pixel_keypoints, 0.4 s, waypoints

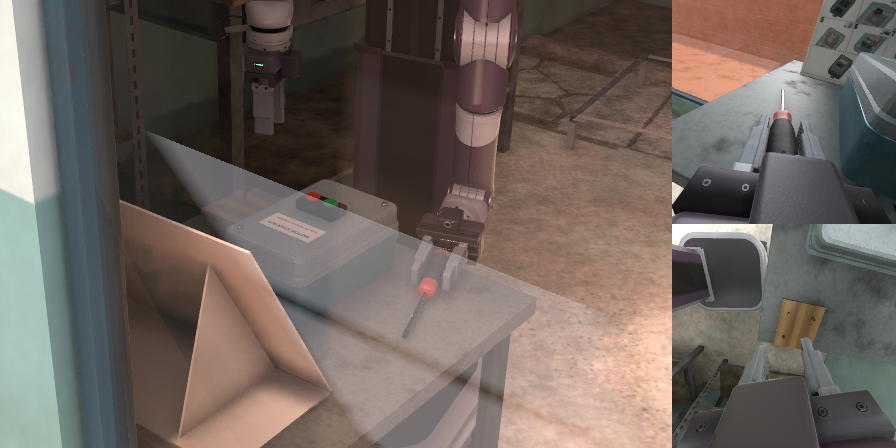R -103 -162 1745, -2 88 47, -28 44 -85, 41. L 139 74 1612, -34 53 -77, -94 -18 30, 36. Base. Camera 827, 2 -89 -46

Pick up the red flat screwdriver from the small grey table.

R433234500 L619497495592564492606568499
